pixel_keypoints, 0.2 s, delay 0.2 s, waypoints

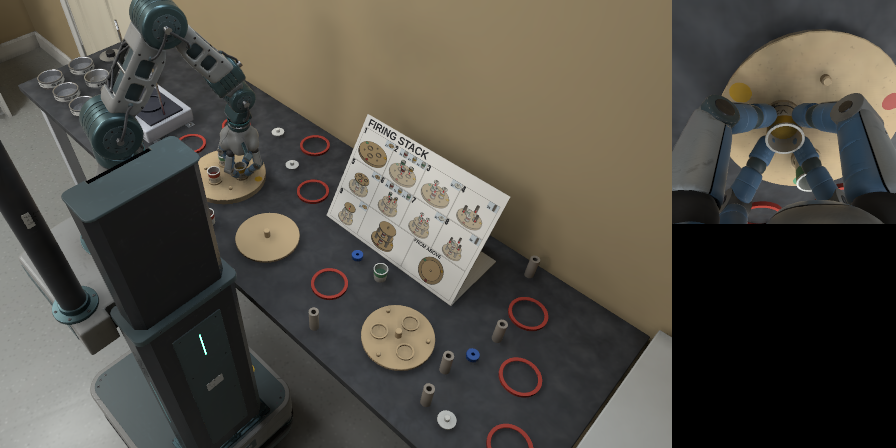R -271 -161 1624, -10 62 78, -90 -39 19, 28, tips 0 -23 158, 24 0 157, 0 24 158, -24 0 158. Base. Camera 1907, 0 -67 -74

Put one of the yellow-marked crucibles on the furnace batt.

R403368500413420499396410500t500495500i504500500m500505500r495500500 B501500500
